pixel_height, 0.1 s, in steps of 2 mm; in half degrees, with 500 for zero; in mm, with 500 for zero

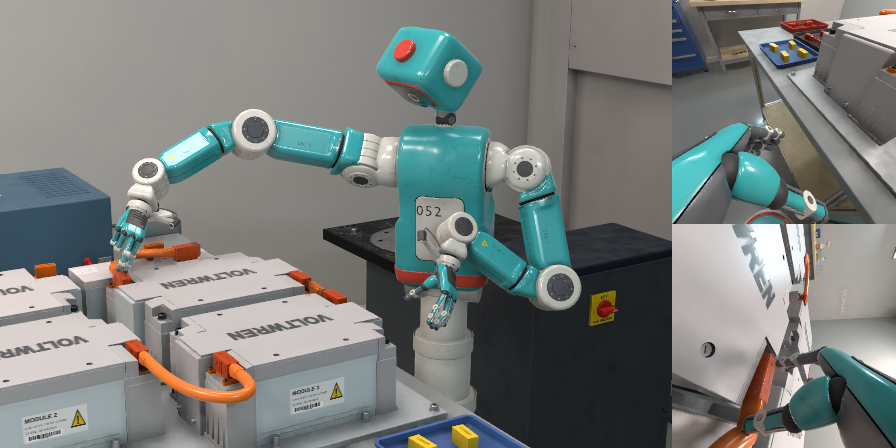R -367 581 1822, -44 88 -17, 20 -9 -98, 55, tips 12 -3 83, 17 57 85, 4 67 83, -6 27 43, -14 26 39. L 146 662 1813, -72 67 -16, -46 -29 84, 63, tips 10 8 81, 14 -69 82, 3 -70 83, -8 -70 80, -19 -69 68. Camera 1588, 0 27 96, 100 0 0

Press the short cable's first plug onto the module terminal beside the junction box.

R123257508508498502492t497509499i499512497m500489500r500500500l500500500 L420308463500500500500
